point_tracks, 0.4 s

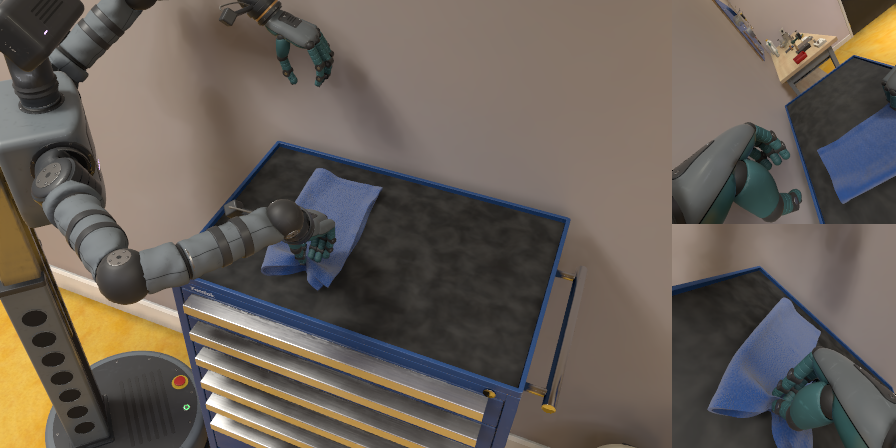R -60 57 1301, 1 71 70, 33 -67 67, 0, tips 15 36 125, 21 52 126, 3 51 125, -13 47 122, -28 49 109. L -60 -292 1379, 16 76 62, -92 -10 37, 41, tips 15 -19 124, 21 -75 125, 4 -75 125, -12 -75 121, -28 -77 109. Camera 964, 0 -73 -68
0: (300.4, 207.3, 1.216)
1: (301.3, 257.1, 1.294)
2: (305.2, 249.6, 1.308)
3: (0.015, 0.036, 0.125)
4: (0.021, 0.052, 0.126)
5: (0.003, 0.051, 0.125)
6: (-0.013, 0.047, 0.122)
7: (-0.028, 0.049, 0.109)
10: (293.0, 20.9, 1.304)
11: (291.5, 77.2, 1.390)
12: (318.9, 77.9, 1.368)
13: (0.015, -0.019, 0.124)
14: (0.021, -0.075, 0.125)
15: (0.004, -0.075, 0.125)
16: (-0.012, -0.075, 0.121)
17: (-0.028, -0.077, 0.109)

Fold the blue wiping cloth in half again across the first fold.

0: (306.6, 170.2, 1.206)
1: (307.0, 223.2, 1.282)
2: (310.7, 216.2, 1.296)
3: (0.021, 0.079, 0.100)
4: (0.019, 0.026, 0.113)
5: (0.005, 0.041, 0.119)
10: (292.4, 20.5, 1.304)
11: (291.0, 76.9, 1.390)
12: (318.4, 77.6, 1.368)
16: (-0.013, -0.075, 0.121)
